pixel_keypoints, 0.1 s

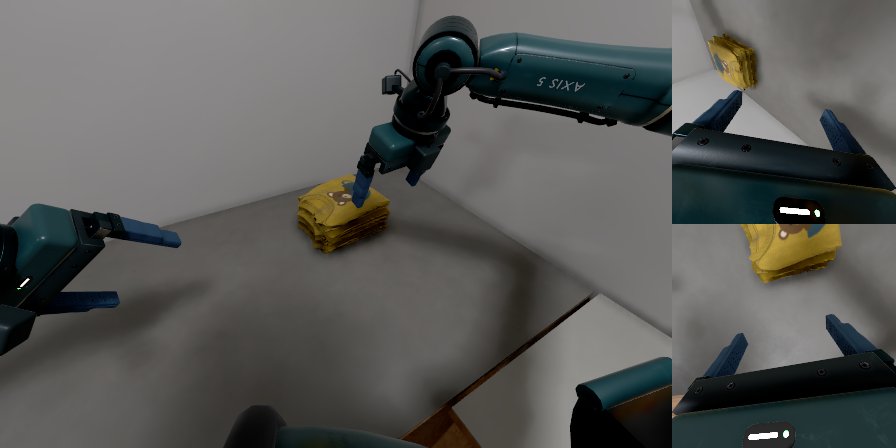R 87 -62 458, -15 57 81, 85 -35 40, 110. L -254 59 343, 33 22 92, -74 66 10, 110. Base. Head -14 39. Camera 1264, 0 -78 -63

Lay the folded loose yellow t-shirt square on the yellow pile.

done
